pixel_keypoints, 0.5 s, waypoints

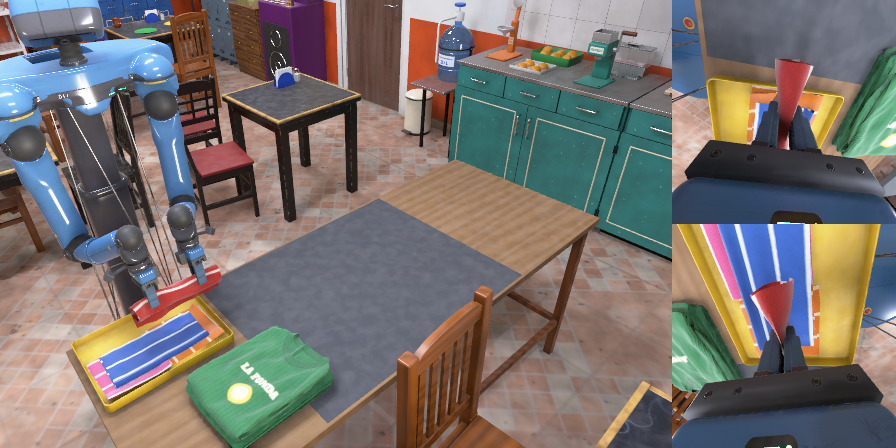R -555 238 1538, 15 89 44, -64 -25 72, 9. L -436 175 1624, 15 88 44, 64 25 -72, 20. Base. Camera 1981, -3 -83 -56

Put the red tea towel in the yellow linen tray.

R305565500319617502317614498 L355532500367582502362577498 B484421500
